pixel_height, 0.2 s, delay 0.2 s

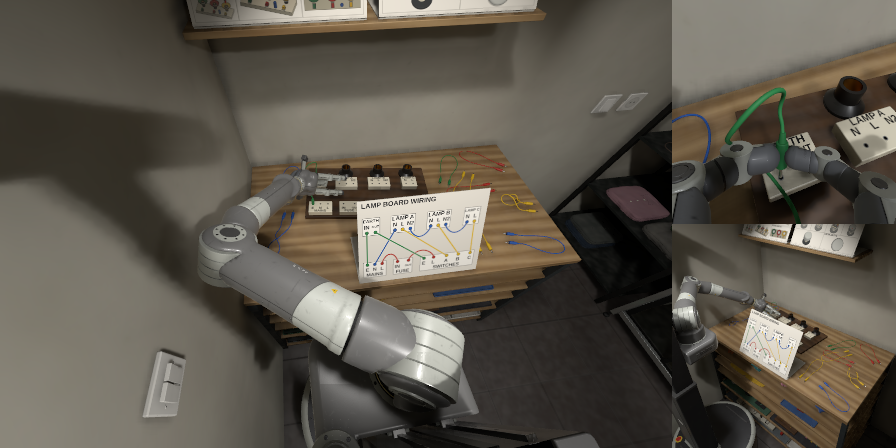R -86 808 805, 30 56 77, 93 0 -37, 4, tips 0 -16 158, 30 123 158, 0 11 161, -30 126 155. Base. Head -9 55. Camera 875, 0 82 57, 100 0 0

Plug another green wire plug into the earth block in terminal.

R314178058501500500496t500508495i500500500m500488493r500500500 B500500500
